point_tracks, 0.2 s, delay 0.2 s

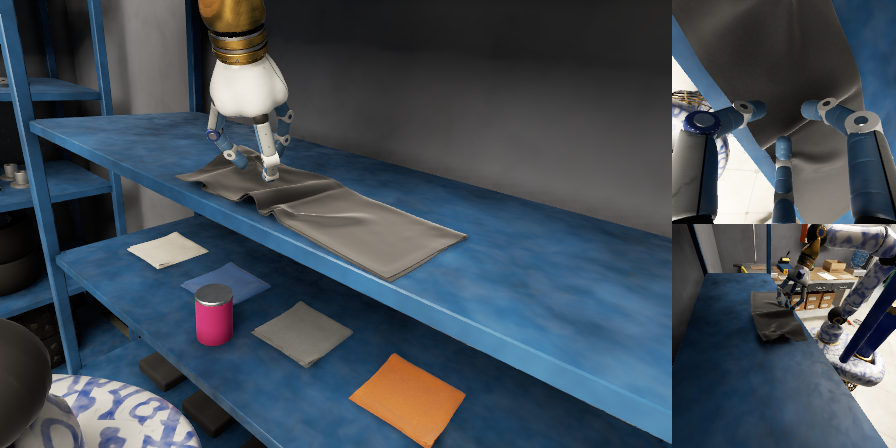R -101 -88 553, 2 67 74, 99 6 -8, 40, tips 0 -29 147, 24 14 146, -24 14 146. Camera 1424, 10 -92 -39
0: (245.5, 76.9, 0.464)
1: (239.8, 158.1, 0.555)
2: (282.9, 160.3, 0.551)
3: (0.000, -0.029, 0.147)
4: (0.024, 0.014, 0.146)
5: (-0.024, 0.014, 0.146)

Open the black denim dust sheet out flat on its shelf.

0: (200.4, 58.1, 0.492)
1: (203.6, 126.7, 0.597)
2: (245.4, 127.2, 0.596)
3: (0.000, -0.029, 0.146)
4: (0.025, 0.014, 0.146)
5: (-0.025, 0.014, 0.146)
